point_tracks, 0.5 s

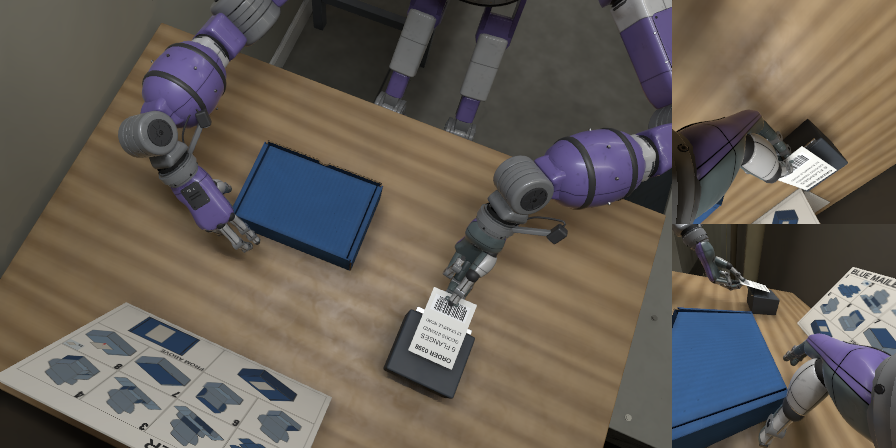R -177 -16 966, 28 21 94, 44 84 -31, 96, tips 15 -12 123, 24 105 125, 6 107 125, -10 40 66. L 198 126 888, -54 84 -5, -10 -13 -99, 0, tips 15 -40 124, 23 -51 125, 5 -52 124, -10 -43 56. Base. Camera 1792, -1 -29 -96
0: (204.1, 197.5, 0.853)
1: (225.8, 187.8, 0.984)
2: (249.9, 241.2, 0.947)
3: (0.015, -0.012, 0.123)
4: (0.024, 0.105, 0.125)
5: (0.006, 0.107, 0.125)
6: (-0.010, 0.040, 0.066)
10: (490.9, 238.0, 0.895)
11: (453.7, 298.1, 0.879)
12: (452.3, 298.0, 0.898)
13: (0.015, -0.040, 0.124)
14: (0.023, -0.051, 0.125)
15: (0.005, -0.052, 0.124)
16: (-0.010, -0.043, 0.056)
base: (0.000, 0.000, 0.000)

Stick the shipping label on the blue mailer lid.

0: (203.5, 196.7, 0.849)
1: (225.4, 187.2, 0.980)
2: (249.5, 240.5, 0.944)
4: (0.024, 0.106, 0.124)
5: (0.006, 0.106, 0.125)
10: (490.8, 231.9, 0.891)
11: (453.4, 292.2, 0.876)
12: (452.0, 292.0, 0.896)
13: (0.016, -0.053, 0.119)
14: (0.021, -0.044, 0.122)
15: (0.005, -0.047, 0.122)
16: (-0.010, -0.044, 0.055)
